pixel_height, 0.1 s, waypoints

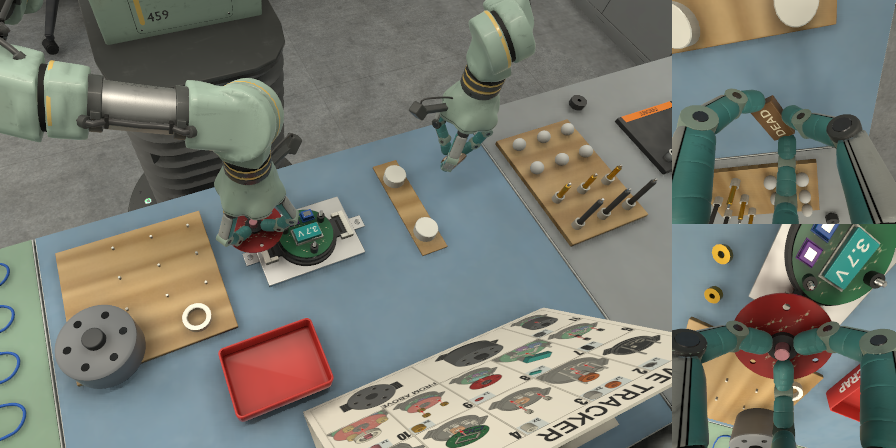R -72 643 371, -1 100 0, 40 1 -92, 21, tips 0 -19 132, 16 9 132, -16 9 132. L 255 640 538, 1 100 0, -70 1 72, 27, tips 0 7 146, 26 -12 148, -26 -11 148. Base. Camera 721, 7 86 51, 100 -8 0

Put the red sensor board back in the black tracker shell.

R301218073500499499485t500504498i494497496m507497496 L450150081500501501485t500498499i479503493m521504492 B500500500
